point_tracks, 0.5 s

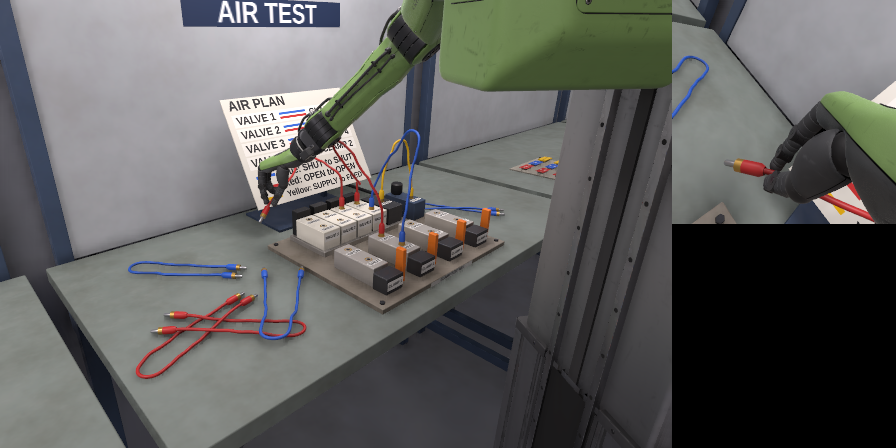R -156 -61 1113, -14 88 45, -93 -27 25, 0, tips 20 38 125, 22 57 126, 6 33 91, -11 45 114. Base. Camera 1361, 0 -92 -39
0: (274.8, 151.1, 1.059)
1: (274.6, 199.1, 1.111)
2: (267.2, 197.0, 1.116)
3: (0.020, 0.038, 0.125)
4: (0.022, 0.057, 0.126)
5: (0.006, 0.033, 0.091)
6: (-0.011, 0.045, 0.114)
base: (0.000, 0.000, 0.000)

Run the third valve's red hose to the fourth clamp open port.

0: (273.5, 147.5, 1.052)
1: (274.3, 195.4, 1.107)
2: (266.4, 193.8, 1.109)
3: (0.020, 0.041, 0.124)
4: (0.021, 0.055, 0.126)
6: (-0.011, 0.044, 0.113)
